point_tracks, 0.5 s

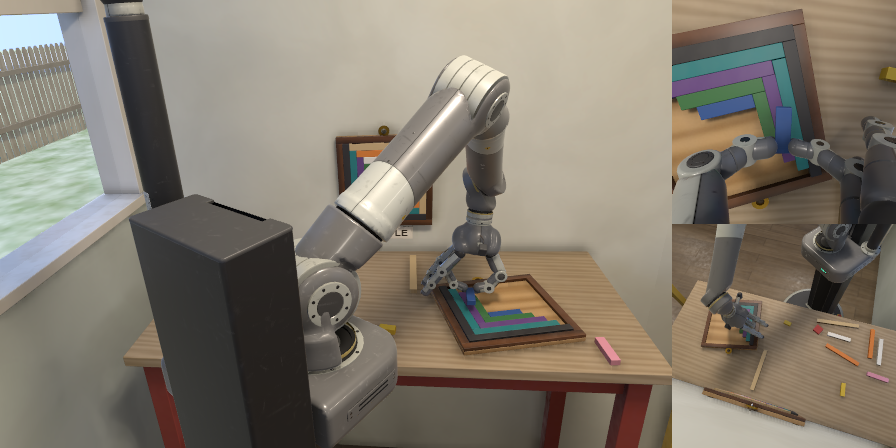R 329 164 1233, -5 96 28, -98 -10 15, 12, tips 0 -20 158, 30 106 171, 0 15 160, -30 106 171. Base. Camera 1573, -6 -91 -40
0: (474.7, 243.4, 1.199)
1: (475.2, 290.3, 1.231)
2: (461.8, 288.8, 1.236)
3: (0.000, -0.020, 0.158)
4: (0.030, 0.106, 0.171)
5: (0.000, 0.015, 0.160)
6: (-0.030, 0.106, 0.171)
base: (0.000, 0.000, 0.000)

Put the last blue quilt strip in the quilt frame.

0: (488.4, 244.2, 1.208)
1: (488.4, 290.4, 1.240)
2: (480.6, 290.7, 1.238)
3: (0.000, -0.018, 0.157)
4: (0.030, 0.107, 0.171)
5: (0.000, 0.012, 0.158)
6: (-0.030, 0.106, 0.170)
